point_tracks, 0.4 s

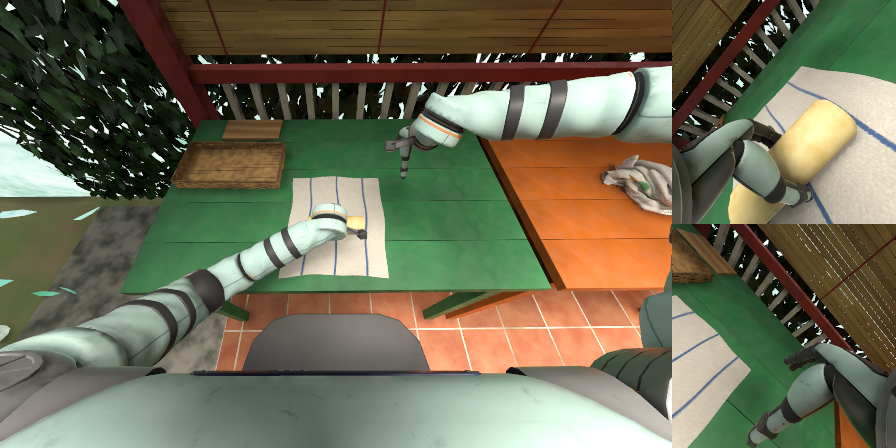R 162 -161 564, 0 51 86, 0 -86 51, 81, tips 13 -10 103, 18 89 104, 3 89 105. L -1 4 678, 0 51 86, -1 86 -51, 54, tips 14 -5 104, 18 -71 106, 4 -71 106. Base. Head 0 55. Camera 607, 0 -51 -86
0: (413.6, 114.9, 0.461)
1: (402.3, 174.0, 0.538)
2: (396.4, 145.4, 0.590)
3: (0.013, -0.010, 0.103)
4: (0.018, 0.089, 0.104)
5: (0.003, 0.089, 0.105)
10: (334.5, 200.7, 0.574)
11: (334.6, 235.0, 0.659)
12: (334.8, 214.0, 0.697)
13: (0.014, -0.005, 0.104)
14: (0.018, -0.071, 0.106)
15: (0.004, -0.071, 0.106)
base: (0.000, 0.000, 0.000)
head: (0.000, 0.959)

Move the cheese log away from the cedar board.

0: (413.5, 114.9, 0.461)
1: (402.2, 174.0, 0.538)
2: (396.4, 145.5, 0.590)
10: (334.4, 199.3, 0.571)
11: (334.4, 236.3, 0.652)
12: (334.7, 210.9, 0.696)
13: (0.014, 0.004, 0.104)
14: (0.018, -0.081, 0.106)
15: (0.004, -0.081, 0.106)
head: (-0.001, 0.959)
